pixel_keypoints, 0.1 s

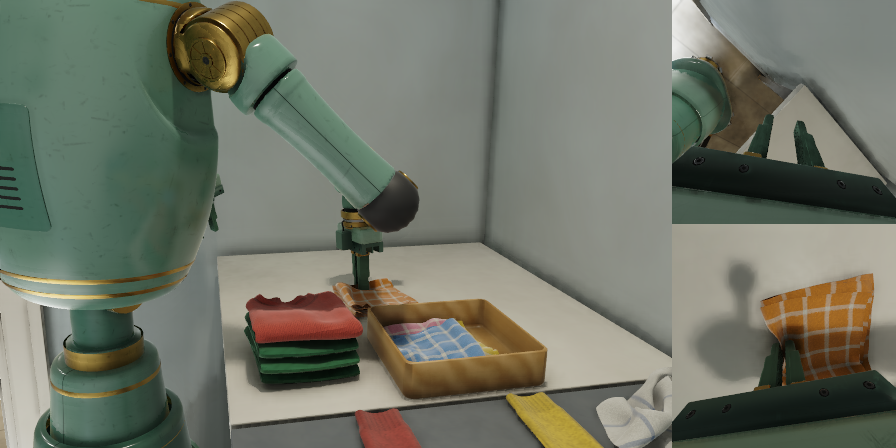R 51 120 1218, 5 98 18, 41 15 -90, 7. L -290 12 1360, 14 86 49, 69 -43 58, 30. Base. Camera 1222, 1 -97 -24

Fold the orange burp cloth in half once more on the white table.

R522502500522589497526592502 L357435500 B500500500
